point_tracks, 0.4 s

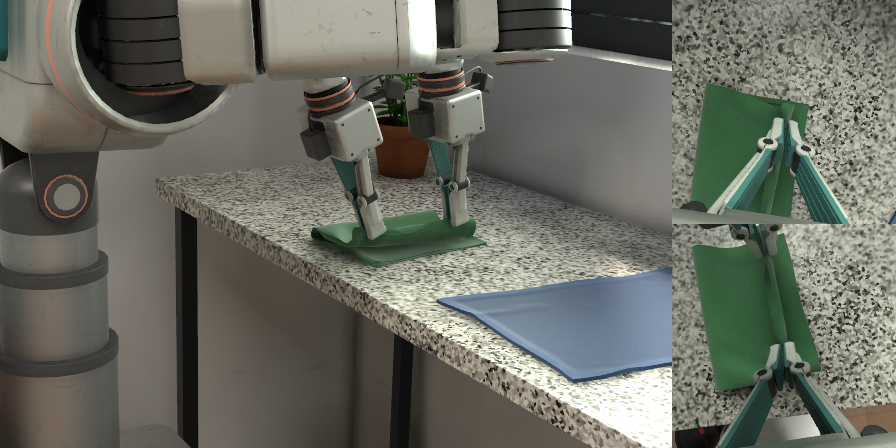R 47 0 1506, 29 85 45, 54 24 -80, 3. L 169 -17 1581, 14 92 37, 54 24 -80, 3. Camera 443, 3 -96 -26
0: (344.7, 144.6, 1.453)
1: (365.3, 221.0, 1.515)
2: (375.0, 225.0, 1.497)
10: (445.6, 130.5, 1.536)
11: (459.6, 213.1, 1.572)
12: (449.3, 209.3, 1.590)

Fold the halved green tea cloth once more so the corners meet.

0: (349.6, 157.0, 1.447)
1: (370.8, 233.5, 1.508)
2: (379.5, 237.2, 1.491)
10: (450.3, 142.4, 1.530)
11: (464.6, 224.7, 1.566)
12: (455.5, 221.3, 1.583)
